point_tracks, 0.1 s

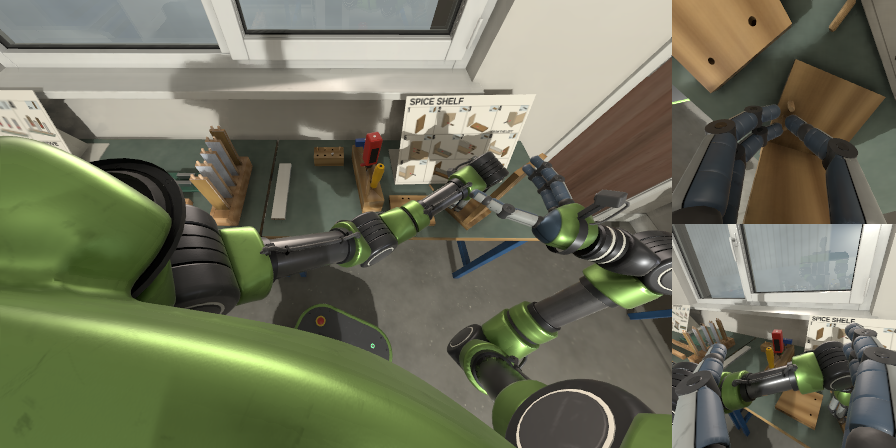R 326 -82 425, -47 -75 45, 88 -42 22, 126, tips 0 -75 145, 12 74 147, -12 74 147. L 422 -69 783, 0 49 87, 66 -66 36, 3, tips 0 10 146, 12 -13 146, -12 -7 147. Base. Camera 709, 0 -47 -88
0: (566.4, 228.3, 0.370)
1: (478.1, 195.2, 0.409)
2: (533.2, 165.8, 0.441)
3: (0.000, -0.075, 0.145)
4: (0.012, 0.074, 0.147)
5: (-0.012, 0.074, 0.147)
10: (474.2, 180.8, 0.678)
11: (457.2, 201.1, 0.787)
12: (454.2, 205.2, 0.779)
13: (0.000, 0.010, 0.146)
14: (0.012, -0.013, 0.146)
15: (-0.012, -0.007, 0.147)
base: (0.000, 0.000, 0.000)

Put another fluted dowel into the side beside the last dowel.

3: (0.000, -0.075, 0.146)
5: (-0.012, 0.074, 0.146)
10: (474.1, 181.1, 0.679)
11: (456.9, 201.6, 0.787)
12: (454.3, 205.2, 0.780)
13: (0.000, 0.007, 0.145)
14: (0.012, -0.012, 0.146)
15: (-0.012, -0.003, 0.145)
